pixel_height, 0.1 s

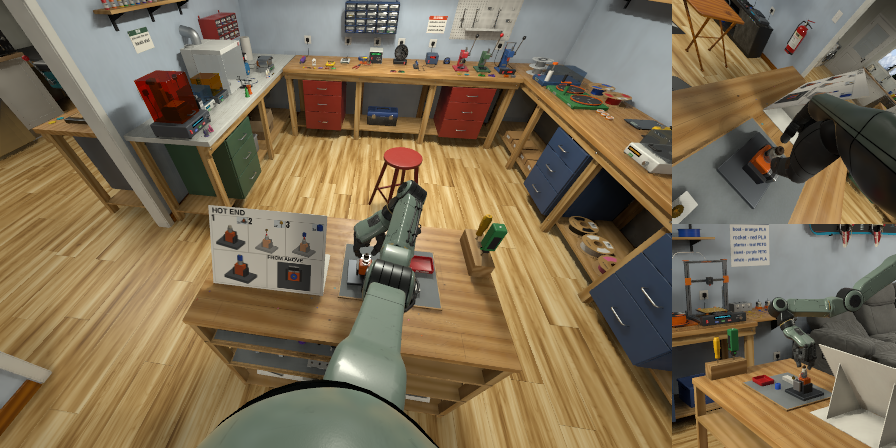R 109 725 575, 0 100 0, -98 0 -17, 17, tips 19 31 148, 20 81 150, 8 53 83, -13 49 76. Base. Camera 865, 0 71 70, 100 0 0

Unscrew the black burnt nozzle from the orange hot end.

R366252140500503500501t500499500i499500500m500499505r500500503
